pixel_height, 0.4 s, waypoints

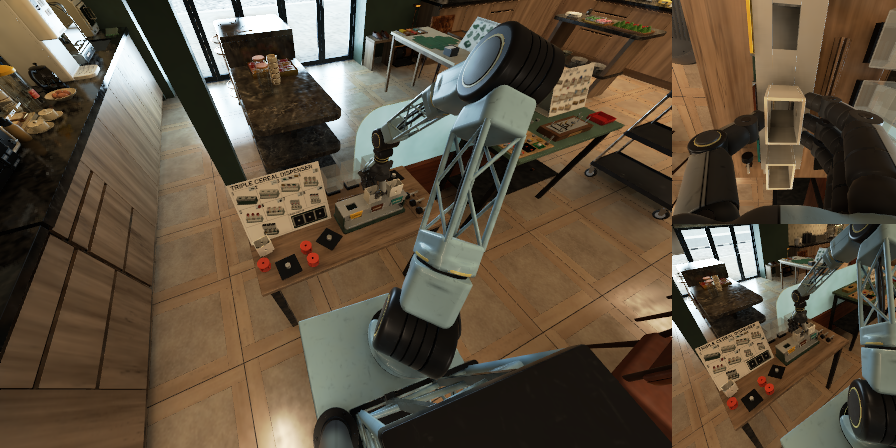R 180 757 764, -2 100 4, -41 -4 91, 44, tips 0 -35 175, 30 32 178, 0 32 178, -30 33 178. Base. Camera 937, 0 80 60, 100 0 0

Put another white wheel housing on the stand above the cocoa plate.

R373189178500502501503t500498500i500502500m500502500r500502500
